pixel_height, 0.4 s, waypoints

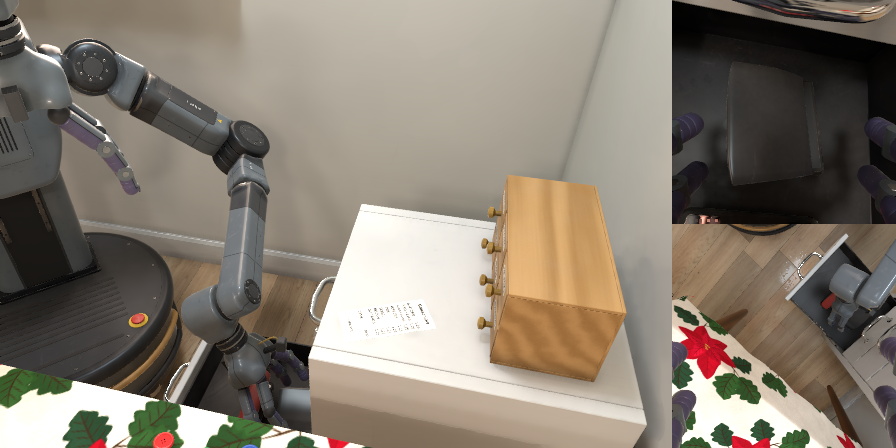R -341 380 539, 0 100 0, 85 0 52, 151, tips 22 -87 176, 22 87 176, -22 87 176, -22 -87 176. L -100 971 645, 51 84 -18, -14 -13 -98, 130, tips 22 74 176, 22 -75 176, -22 -75 176, -22 75 176. Camera 1048, 0 62 79, 100 0 0

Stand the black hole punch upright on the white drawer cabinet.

R051194669 L295415043499500500501i500500500m500500500r500500500
